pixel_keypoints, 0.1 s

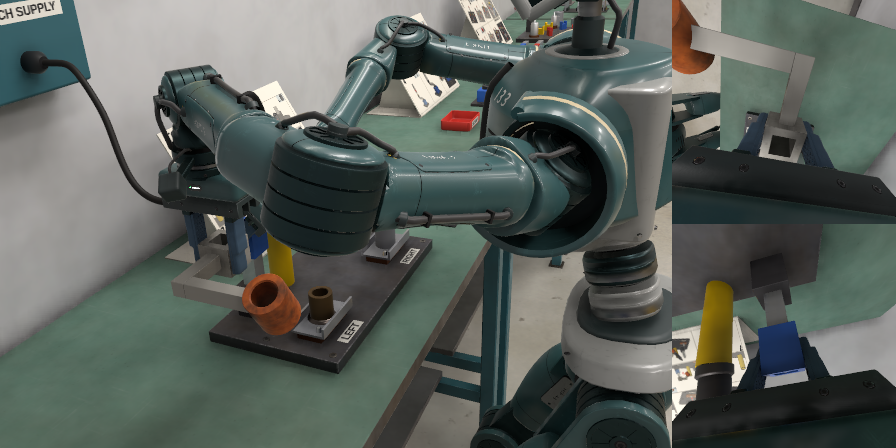R -145 21 1030, -58 55 60, -44 41 -80, 42. L -145 44 820, 7 90 43, -90 -13 43, 45. Base. Camera 1460, -7 -90 -42

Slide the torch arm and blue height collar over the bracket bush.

R447432490415489487397510495 L370416500367545497403555502 B500500500
